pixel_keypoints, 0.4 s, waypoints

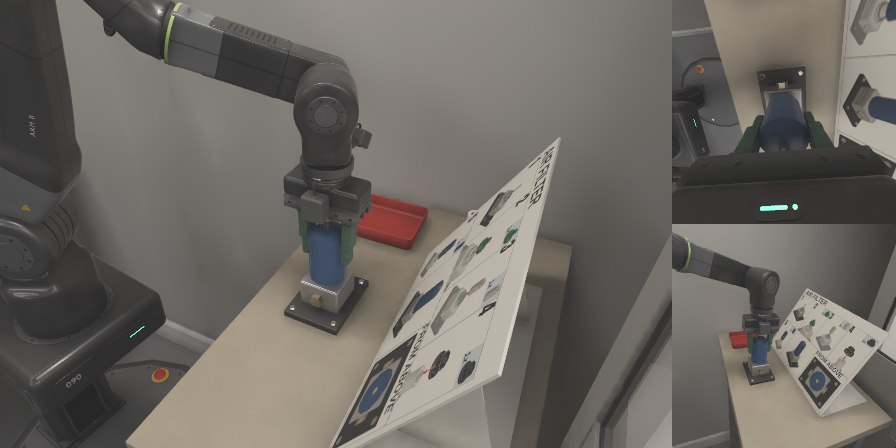R -12 37 718, -1 81 59, 89 27 -36, 53. Camera 1443, 0 -80 -60

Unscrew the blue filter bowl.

R490430500471545465509526536
